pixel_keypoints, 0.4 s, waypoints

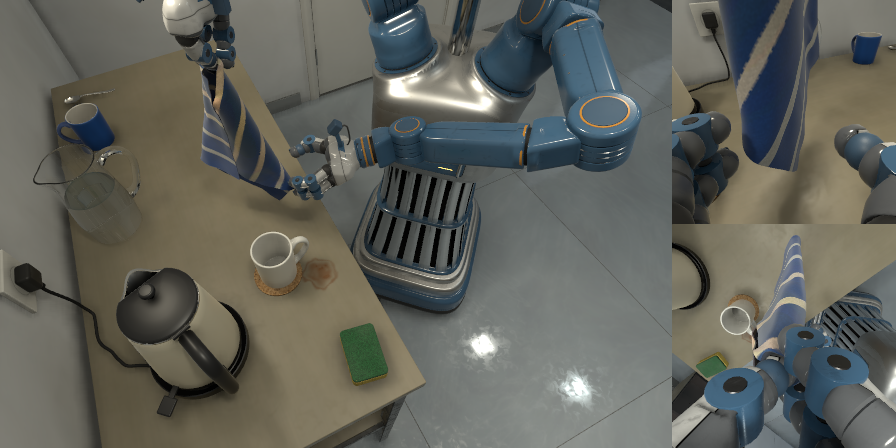R -183 -245 614, 4 56 83, 27 -81 53, 0, tips 0 -3 115, 21 5 118, -20 7 119. L -69 -111 836, -96 22 15, -10 -82 56, 68, tips 0 46 116, 15 -44 118, -15 -44 118. Camera 1584, -4 -56 -83

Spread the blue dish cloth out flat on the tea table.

R347129500t500505497i494497499m505495498 L523393500463389502465443498t500501500i500500500m500500500
